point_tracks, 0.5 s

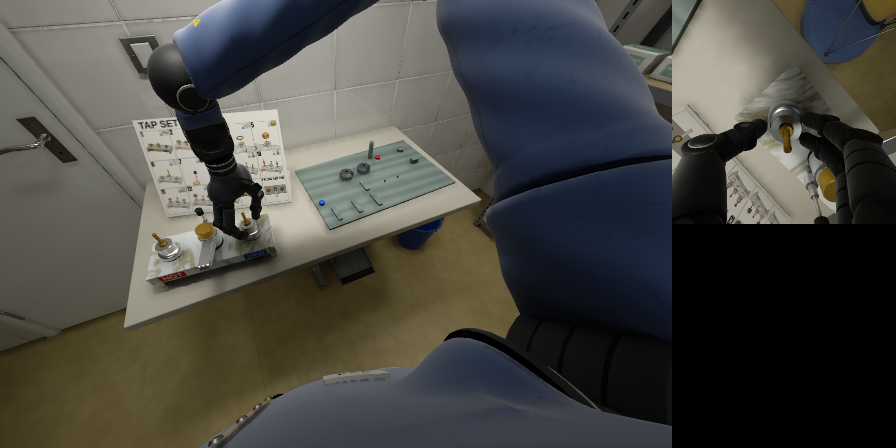R -244 -6 633, 0 65 76, -43 69 -59, 44, tips 0 -34 177, 15 32 178, -15 32 178. Base. Camera 588, 0 -64 -77
0: (231.3, 187.5, 0.542)
1: (253.5, 213.3, 0.652)
2: (238.2, 229.1, 0.615)
3: (0.000, -0.034, 0.177)
4: (0.015, 0.032, 0.178)
5: (-0.015, 0.032, 0.178)
base: (0.000, 0.000, 0.000)

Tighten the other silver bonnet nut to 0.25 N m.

0: (230.5, 187.8, 0.540)
1: (241.9, 214.1, 0.649)
2: (249.3, 229.0, 0.614)
